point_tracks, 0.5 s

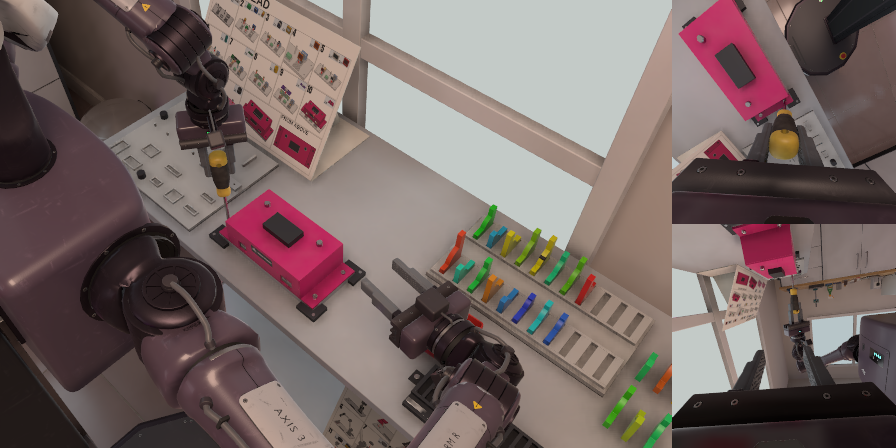R 71 79 971, -62 -57 54, -78 45 -43, 50. L -208 -101 1177, 0 64 77, -98 14 -12, 31. Base. Camera 1038, 0 -63 -77
0: (441.4, 329.9, 0.906)
1: (401.0, 265.0, 0.986)
2: (365.1, 288.4, 0.956)
10: (208.7, 114.9, 1.085)
11: (204.2, 168.2, 1.174)
12: (232.9, 164.4, 1.180)
base: (0.000, 0.000, 0.000)

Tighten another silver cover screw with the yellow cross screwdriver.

0: (441.3, 330.0, 0.906)
1: (400.9, 265.1, 0.985)
2: (365.0, 288.5, 0.955)
10: (206.2, 111.2, 1.078)
11: (212.5, 166.1, 1.166)
12: (220.3, 159.6, 1.176)
